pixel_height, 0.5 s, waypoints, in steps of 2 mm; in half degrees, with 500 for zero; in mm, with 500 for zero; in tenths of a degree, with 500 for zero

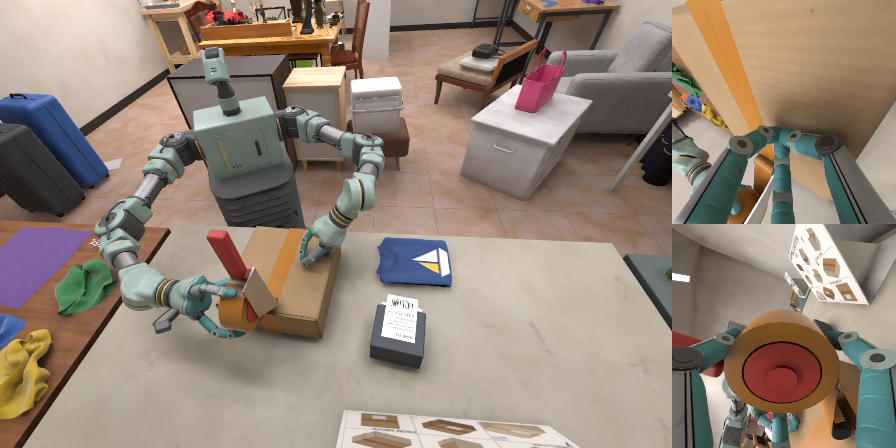R -235 543 318, 98 0 -19, 3 98 17, 100, tips 0 -58 147, 47 31 147, -55 24 146. L -124 646 509, -62 76 -20, 73 65 23, 0, tips 0 2 144, 4 -6 147, -6 -6 147. Base. Camera 1561, -5 71 70, 100 7 0

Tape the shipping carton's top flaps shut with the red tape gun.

R243299510496500501485t500531496i473472493m538479492 L306261452501500499539t500478484i467522468m532522469 B500500500
